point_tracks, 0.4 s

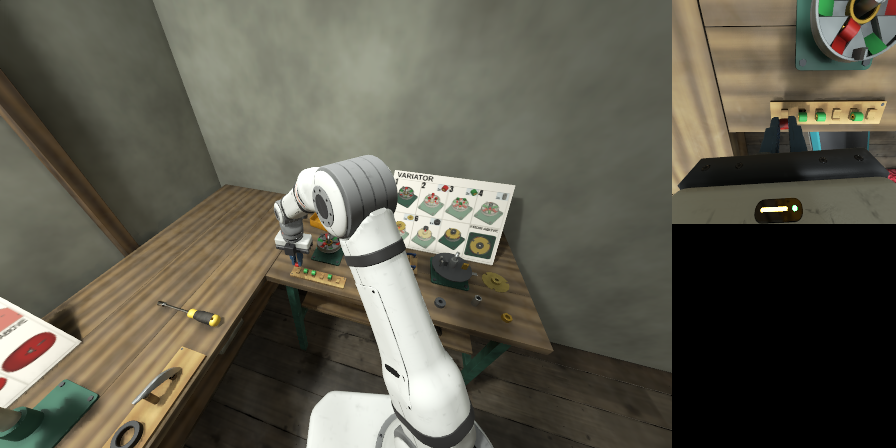R -136 132 788, 0 77 64, 98 14 -16, 12. Base. Camera 662, 0 -77 -63
0: (292.2, 235.5, 0.712)
1: (292.0, 259.8, 0.791)
2: (300.6, 261.3, 0.786)
base: (0.000, 0.000, 0.000)

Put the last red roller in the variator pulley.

0: (292.1, 226.9, 0.694)
1: (293.3, 253.5, 0.770)
2: (299.1, 253.4, 0.771)
